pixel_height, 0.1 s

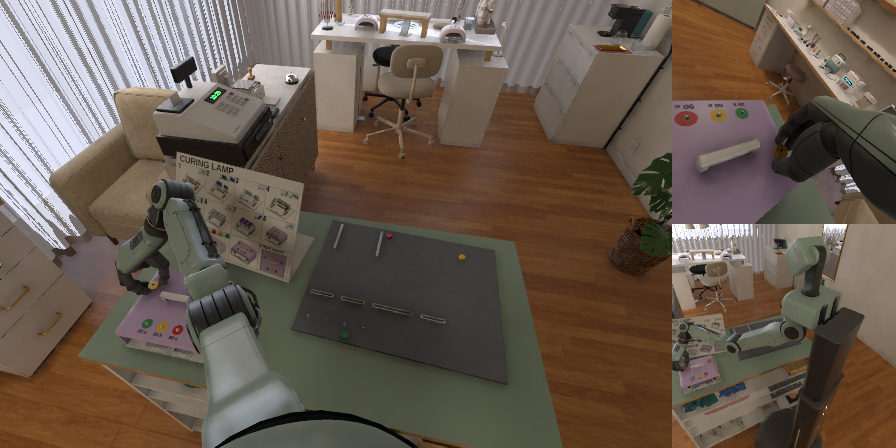R -468 704 471, -3 100 -1, -88 -3 -47, 22, tips 19 36 149, 31 76 150, 8 77 150, -14 48 79. Base. Camera 816, 0 72 70, 100 0 0

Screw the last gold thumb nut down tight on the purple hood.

R153283110500524500480t503522492i498490496m499491495r500500496 B500500500
